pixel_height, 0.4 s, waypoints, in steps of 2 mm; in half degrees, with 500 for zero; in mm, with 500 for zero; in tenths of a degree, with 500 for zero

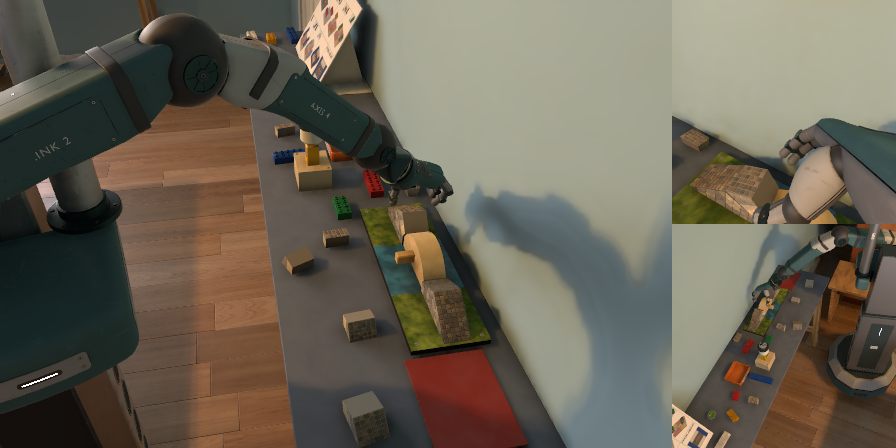R 157 628 879, -6 92 40, 98 -1 17, 67, tips 15 6 125, 21 87 126, 4 88 125. Base. Camera 1565, 0 62 78, 100 -1 0

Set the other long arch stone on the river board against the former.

R397240474482494495501t500500500m500500500
